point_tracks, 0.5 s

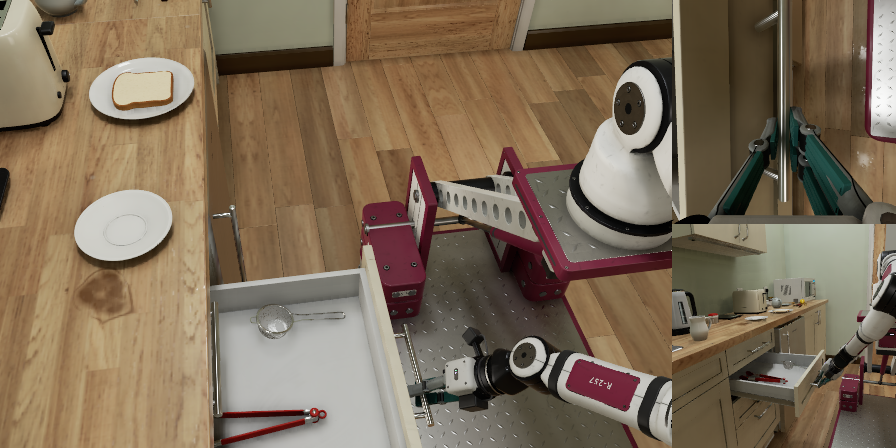R 147 294 1114, -63 34 69, 77 33 54, 11. Camera 1055, 1 -67 -74
0: (472.4, 378.8, 1.031)
1: (412.5, 389.0, 1.106)
2: (424.7, 392.3, 1.123)

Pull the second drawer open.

0: (539.0, 369.5, 1.043)
1: (477.4, 380.5, 1.121)
2: (484.8, 382.6, 1.132)
